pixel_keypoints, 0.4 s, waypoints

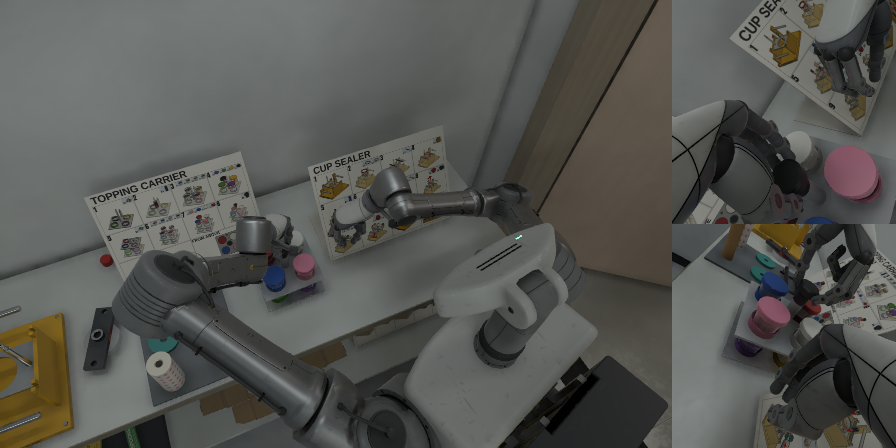R 35 46 1313, 1 59 81, -100 8 -5, 11, tips 16 37 134, 26 64 135, 7 64 135, -11 44 71. L -142 62 1241, -1 60 80, -20 79 -58, 34, tips 14 -24 134, 26 -74 135, 6 -75 135, -11 -45 61. Base. Camera 1203, -1 -59 -81

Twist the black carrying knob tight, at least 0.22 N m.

R512485501519522501505524501t500499500r500500500 L441491500439536509452528492t502471492i498513497m500511496r500498500 B500500500
